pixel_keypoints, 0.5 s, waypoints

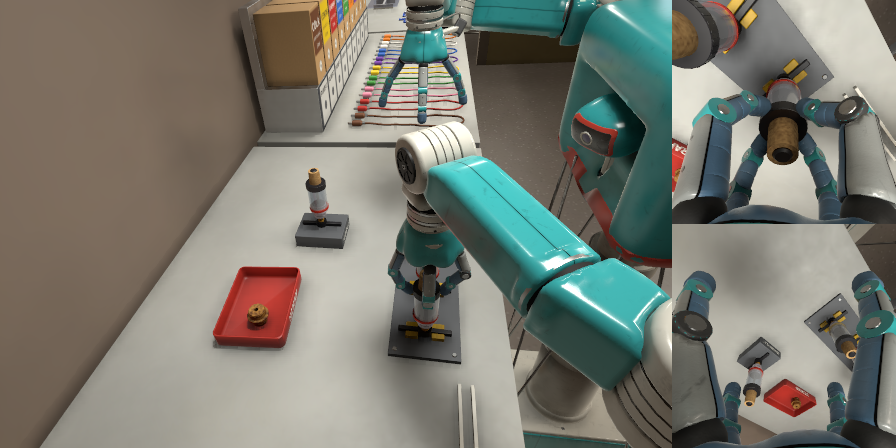R 159 -230 749, 10 77 63, -16 63 -76, 126, tips 0 -73 123, 72 0 123, 0 72 123, -72 0 123. L 131 91 581, 10 77 63, 98 2 -18, 33, tips 0 22 122, 23 0 123, 0 -24 122, -23 0 123. Base. Camera 564, -10 -77 -63

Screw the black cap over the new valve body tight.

R587211500 L593498500616597496564592504t500511501i512500500m500489500r488500500 B500500499
